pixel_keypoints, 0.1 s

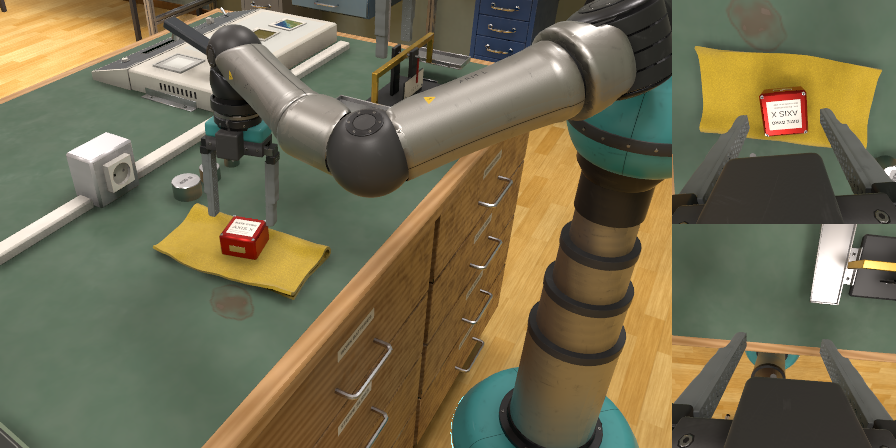R 96 -299 1084, 1 82 57, 51 -50 70, 80. L -134 -18 948, -3 87 50, -96 -16 22, 77. Camera 602, 0 -82 -57

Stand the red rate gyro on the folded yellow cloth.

R561126500 L401318474371432477439448475
